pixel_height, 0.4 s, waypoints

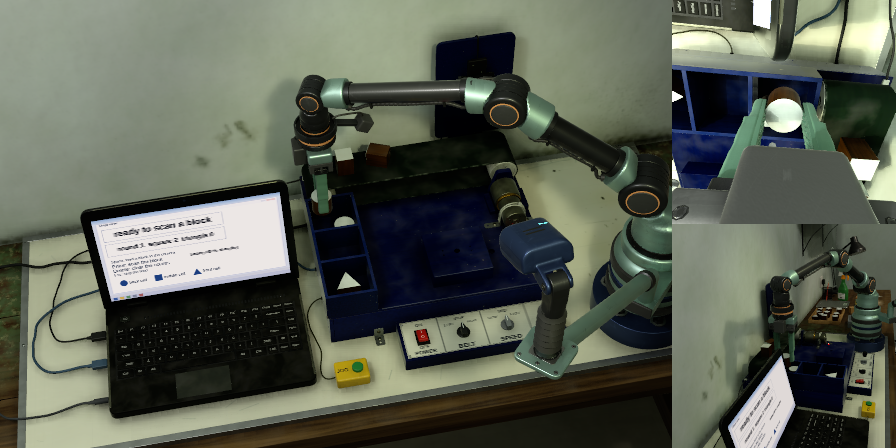R -93 1387 1328, 0 100 0, -17 0 99, 33. Camera 1482, -4 74 67, 100 5 0

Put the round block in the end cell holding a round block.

R321201085500500500467
